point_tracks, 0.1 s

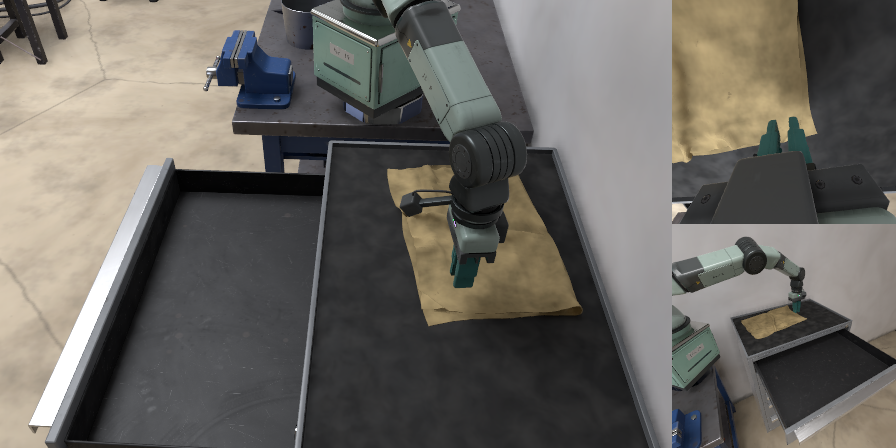R 190 75 918, 0 73 69, 6 69 -73, 14. Camera 850, 0 -73 -68
0: (473.7, 214.4, 0.836)
1: (459.0, 264.8, 0.931)
2: (463.7, 281.9, 0.906)

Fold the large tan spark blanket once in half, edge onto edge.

0: (470.4, 219.7, 0.843)
1: (455.6, 267.1, 0.941)
2: (461.4, 288.7, 0.909)
